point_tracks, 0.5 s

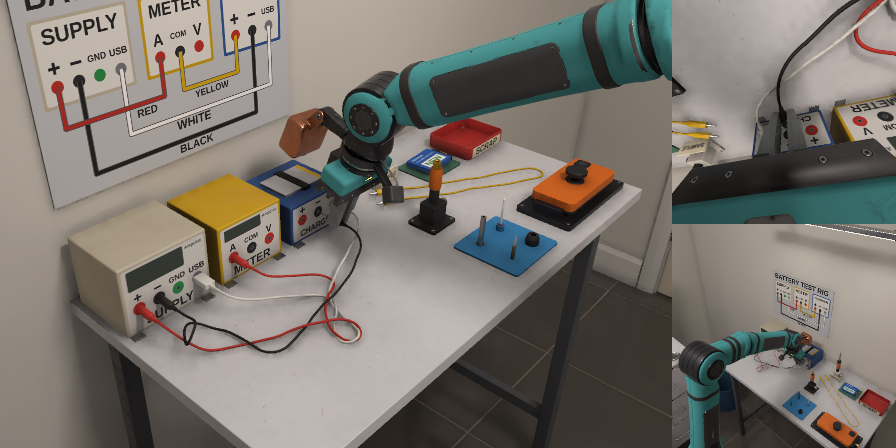R 4 -11 1161, -26 67 70, -68 39 -62, 10. Camera 658, 1 -85 -53
0: (358.5, 161.3, 1.078)
1: (343.7, 212.6, 1.170)
2: (331.0, 219.8, 1.152)

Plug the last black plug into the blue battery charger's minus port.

0: (352.0, 158.7, 1.084)
1: (335.8, 211.1, 1.174)
2: (327.3, 215.8, 1.162)
